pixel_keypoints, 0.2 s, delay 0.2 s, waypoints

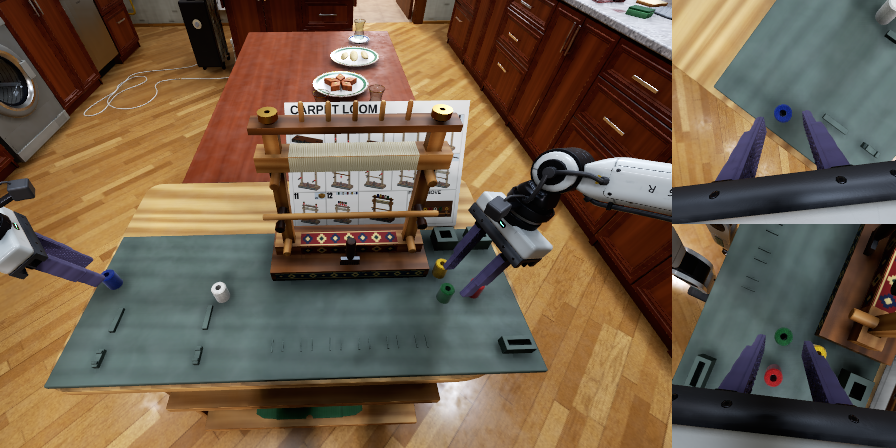R 241 103 609, -30 69 66, -29 -72 63, 52. L -489 91 619, 21 46 86, 73 51 -45, 52. Base. Head 0 49. Camera 612, 0 -66 -75

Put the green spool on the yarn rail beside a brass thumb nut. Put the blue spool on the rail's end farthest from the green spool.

R653529526625610524606566522 L203539538270589532257558531
